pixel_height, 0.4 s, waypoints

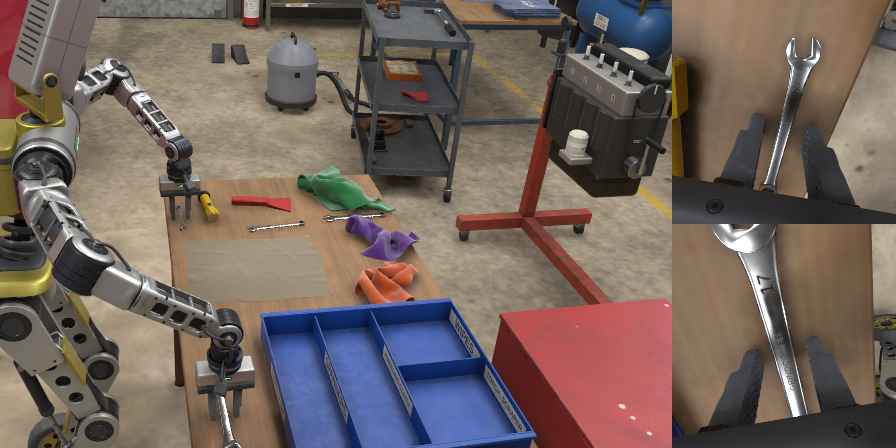R -143 1118 1191, 0 100 -1, -97 0 -26, 36. L -369 1116 1986, 0 100 0, -96 0 -28, 30. Base. Camera 1130, 4 49 87, 100 -7 0

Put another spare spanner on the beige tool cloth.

R224411012500500500464 L180214013500500500470 B500500500
